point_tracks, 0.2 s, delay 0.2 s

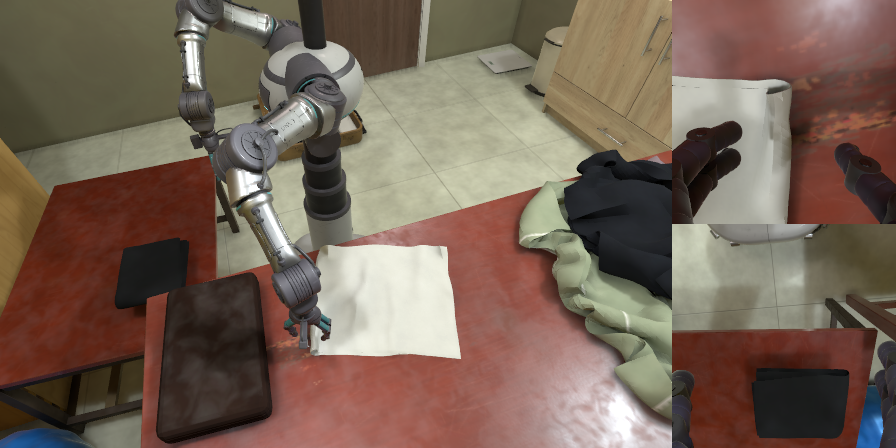R -298 -149 996, 8 67 74, 29 69 -66, 83, tips 0 -50 96, 8 49 97, -8 49 97. L -49 208 740, 8 67 74, -100 1 10, 44, tips 0 30 96, 8 -25 97, -8 -26 97. Camera 1472, -8 -67 -74
0: (203.7, 124.5, 0.908)
1: (217.2, 153.2, 1.031)
2: (220.8, 177.1, 0.962)
3: (0.000, -0.050, 0.096)
4: (0.008, 0.049, 0.097)
5: (-0.008, 0.049, 0.097)
10: (300.1, 299.2, 0.652)
11: (292.7, 332.0, 0.743)
12: (326.1, 332.4, 0.737)
13: (0.000, 0.030, 0.096)
14: (0.008, -0.025, 0.097)
15: (-0.008, -0.026, 0.097)

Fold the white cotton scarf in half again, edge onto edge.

0: (203.7, 124.6, 0.908)
1: (217.2, 153.2, 1.031)
2: (220.9, 177.1, 0.962)
10: (301.8, 309.8, 0.673)
11: (296.0, 341.8, 0.763)
12: (324.5, 340.5, 0.760)
13: (0.000, 0.026, 0.096)
14: (0.008, -0.023, 0.097)
15: (-0.008, -0.022, 0.097)
